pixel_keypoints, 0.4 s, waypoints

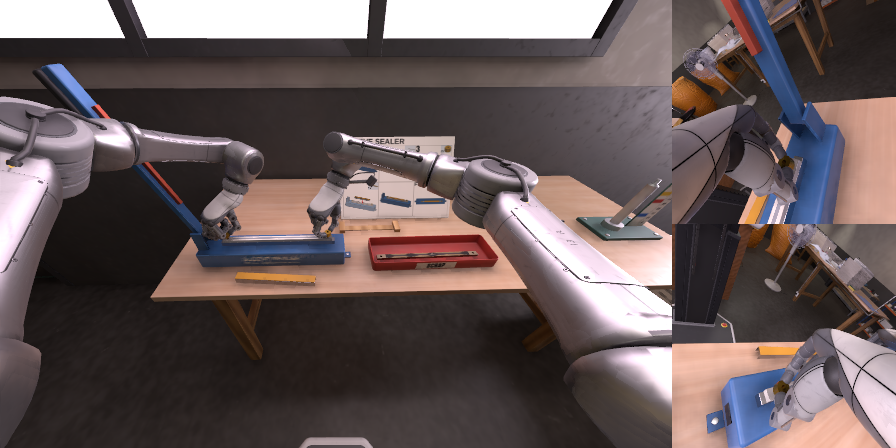R -27 28 670, 0 76 65, -69 47 -55, 5, tips 17 36 122, 19 64 124, 7 48 68, -11 46 60. L -322 35 661, 0 76 65, 69 -47 55, 4, tips 17 -37 122, 18 -66 123, 7 -49 67, -11 -47 60. Base. Head 0 40. Camera 551, 0 -76 -65

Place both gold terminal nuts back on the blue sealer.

R489464502492511498488515505t500511496i502488494m500500500r500500500 L377467504394515500389519507t500489496i502512494m500500500r500501500 B500500500
